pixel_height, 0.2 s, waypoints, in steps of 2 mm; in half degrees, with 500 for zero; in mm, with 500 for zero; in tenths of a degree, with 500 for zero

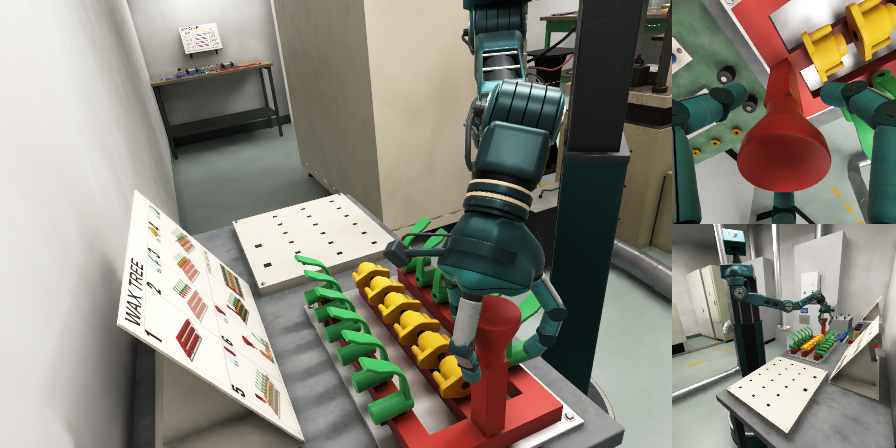R 125 354 379, 2 100 0, 64 -1 77, 70, tips 0 -43 152, 37 21 152, -37 22 152. Base. Camera 1369, -6 44 90, 99 13 0

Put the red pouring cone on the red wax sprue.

R484326516499500499502t500499500i500500500m499500500 B500500500
